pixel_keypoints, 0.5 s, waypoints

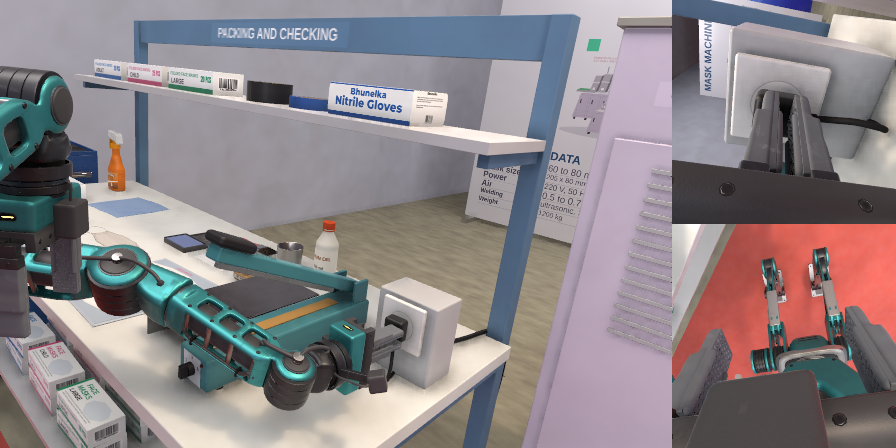R -314 83 524, -10 96 28, 3 28 -96, 94. L 90 185 794, 73 -11 68, -11 96 27, 10. Camera 482, 10 -96 -27

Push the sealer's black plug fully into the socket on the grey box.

R200451500 L498689513554670502556650503
